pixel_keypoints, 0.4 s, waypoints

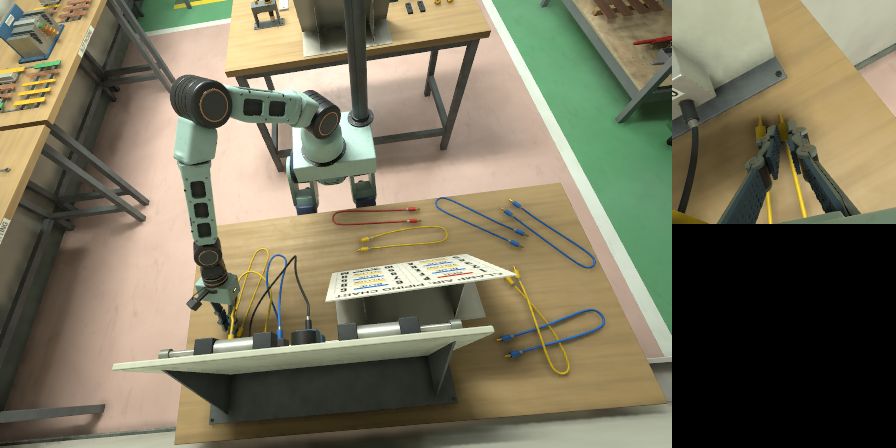R -318 300 949, 1 84 54, -98 -10 17, 13. Base. Camera 967, -11 -45 -89

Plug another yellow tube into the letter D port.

R347593421363639431356637428 B500500500
